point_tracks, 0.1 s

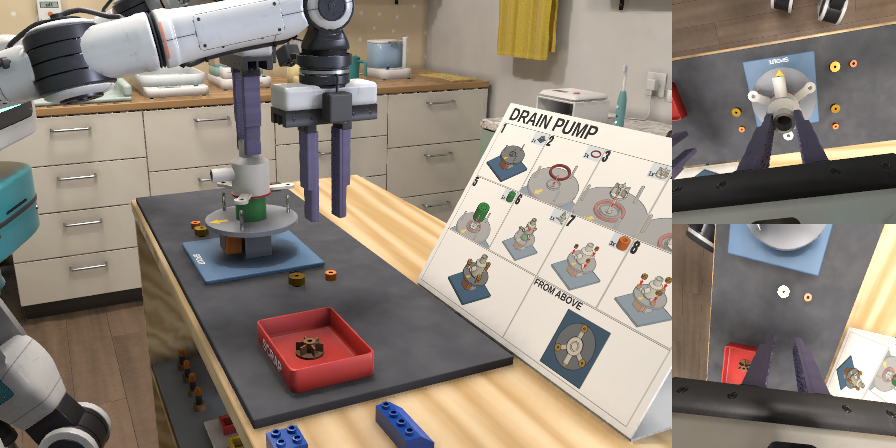R -14 -20 901, 0 95 32, 89 -15 44, 29. L -136 -123 1050, 1 95 32, -39 -29 87, 31. Camera 416, 0 -95 -32
0: (323.7, 118.2, 0.863)
1: (307.9, 210.9, 0.890)
2: (340.6, 205.7, 0.912)
10: (243.2, 64.5, 1.012)
11: (242.6, 140.7, 1.072)
12: (251.7, 146.9, 1.028)

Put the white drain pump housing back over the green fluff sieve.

10: (243.3, 65.9, 1.012)
11: (243.4, 142.4, 1.070)
12: (250.9, 147.7, 1.032)
